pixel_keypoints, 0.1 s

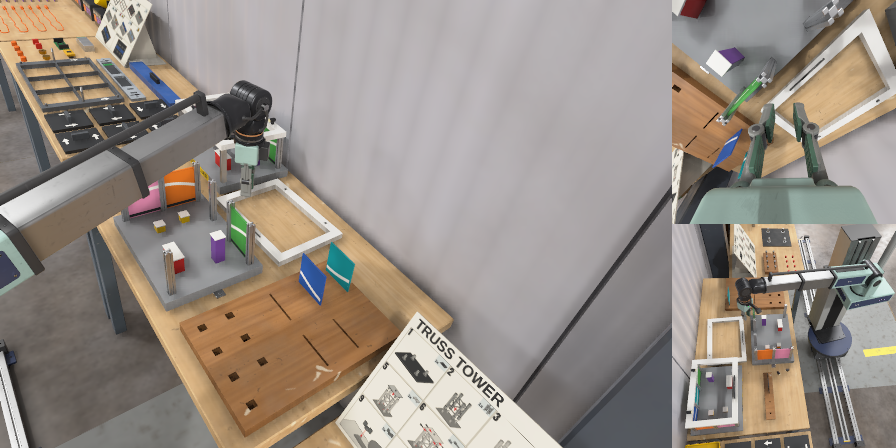R -221 -93 1112, -15 77 62, 3 -62 78, 24. Base. Camera 805, 15 -78 -61

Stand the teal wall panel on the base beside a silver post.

R436394484429464484436451485 B500500500
